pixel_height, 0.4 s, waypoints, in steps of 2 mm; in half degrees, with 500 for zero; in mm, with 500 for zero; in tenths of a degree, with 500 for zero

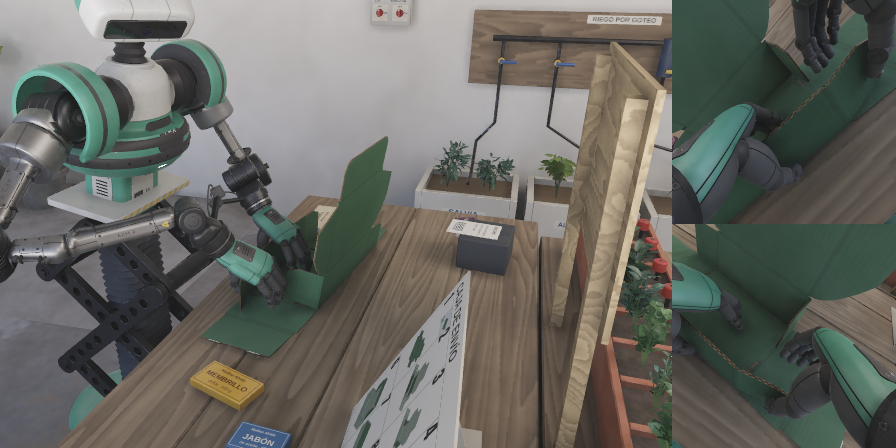R -155 582 989, -3 95 32, 99 7 -11, 58, tips 15 9 124, 21 82 125, 4 83 125, -12 84 122, -27 86 109. L -126 608 1119, 1 100 0, -83 1 55, 69, tips 18 -19 124, 21 -104 125, 4 -102 126, -13 -105 122, -28 -102 104. Base. Camera 1406, 0 41 91, 100 0 0

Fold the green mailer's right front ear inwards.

R273289412503518500498t500502500i500500500m500499500r500500500l500500500 L278271396501500502499t500498500i500500500m500499500r500500499l500499499 B500500500
